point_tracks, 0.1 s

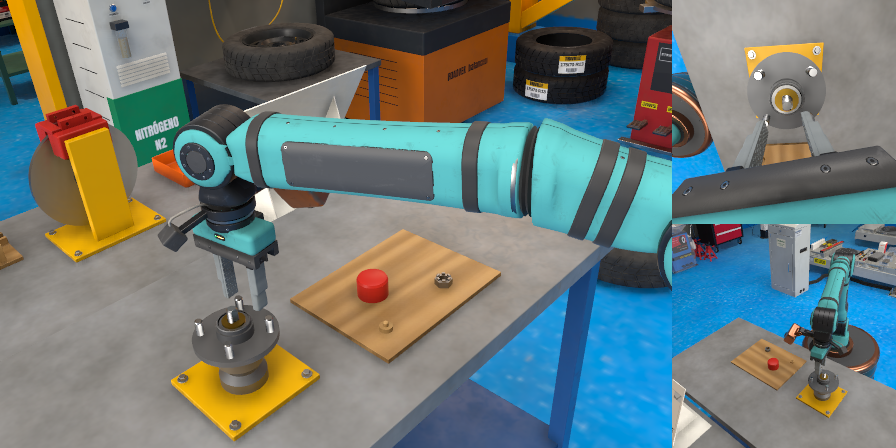R -127 97 894, 7 85 51, -81 -25 53, 46. Camera 689, -7 -86 -51
0: (230.2, 218.6, 0.832)
1: (261.1, 300.2, 0.876)
2: (226.7, 285.5, 0.911)

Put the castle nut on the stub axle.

0: (275.7, 200.9, 0.858)
1: (306.3, 277.4, 0.909)
2: (264.2, 270.7, 0.930)
